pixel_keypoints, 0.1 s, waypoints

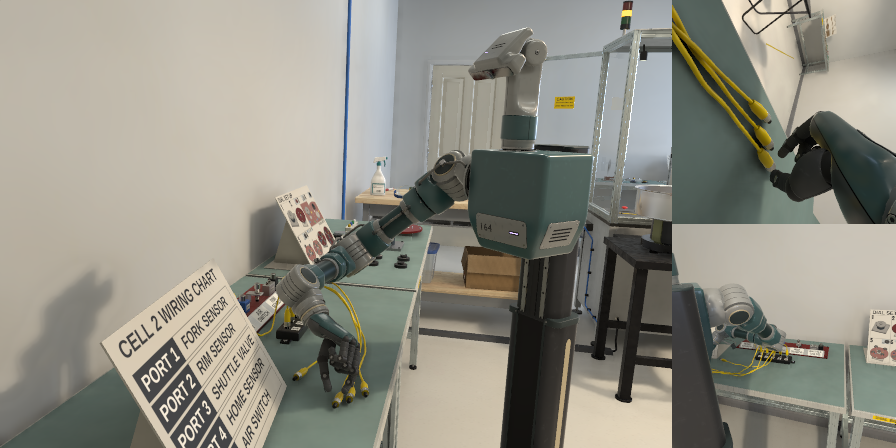R 2 313 1048, -11 90 -43, 97 0 -25, 9, tips 14 30 124, 16 63 126, 6 45 72, -10 39 64, -22 39 59. Base. Camera 535, 3 -98 -18

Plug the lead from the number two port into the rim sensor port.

R506653500492742501509745500t500499500i500502500m500500502r500500502l500500501 B500500500
